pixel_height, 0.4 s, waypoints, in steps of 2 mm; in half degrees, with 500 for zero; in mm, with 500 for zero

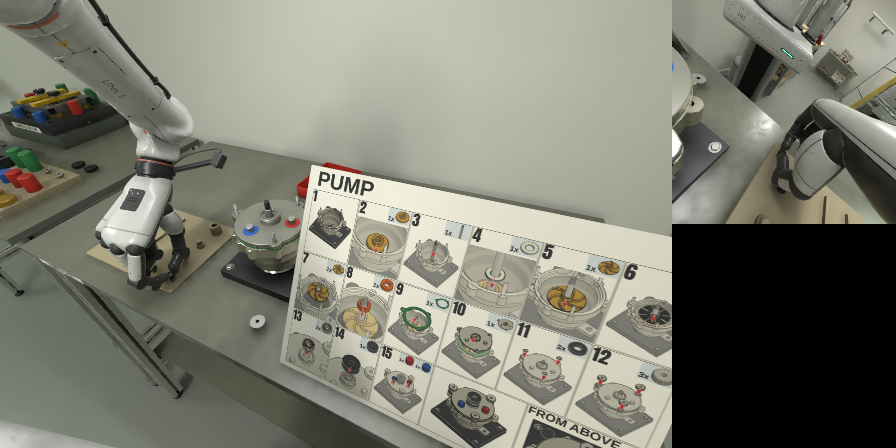R -346 444 400, -2 100 -6, -29 -6 -96, 1, tips 25 49 154, 26 80 157, 9 64 89, -14 60 80, -31 60 72. Camera 1321, -3 63 78, 100 5 0

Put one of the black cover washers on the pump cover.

R157241486500501499499t501505498i501496498m500500500r500500500l501500500
